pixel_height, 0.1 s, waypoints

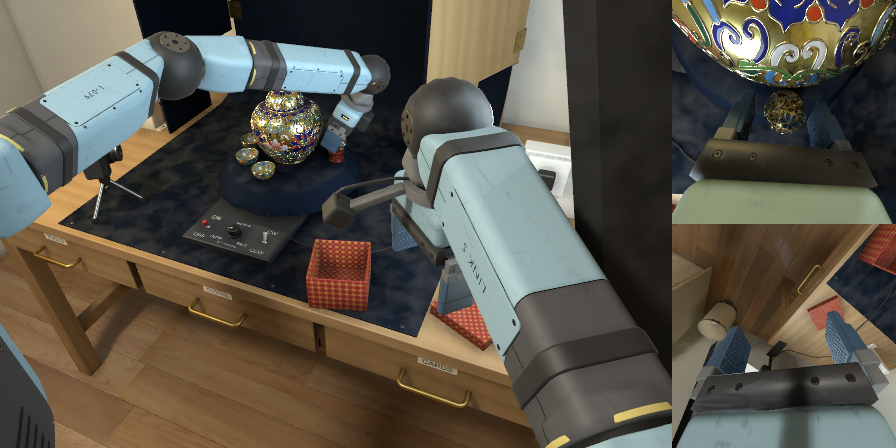R 88 385 399, 0 100 0, -35 0 94, 94. L -21 559 1008, -44 88 17, 36 0 93, 66. Camera 691, -2 63 78, 100 4 0

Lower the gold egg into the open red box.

R430266306 L333138124500500500500
